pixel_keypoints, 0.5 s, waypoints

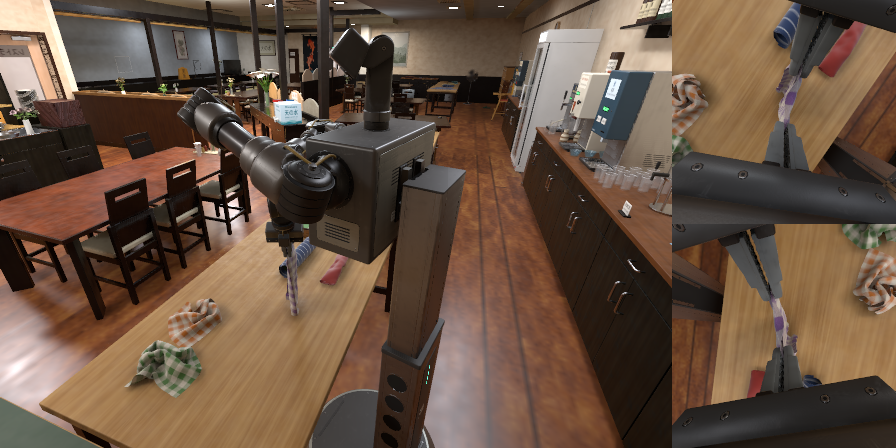R -157 55 1164, 0 99 16, -100 0 -3, 3. L -157 93 1085, -2 72 69, 100 -1 3, 4. Base. Camera 841, 0 -89 -45

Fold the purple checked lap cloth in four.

R453471501458522501449522501 L448502500457541500446541500 B500500500
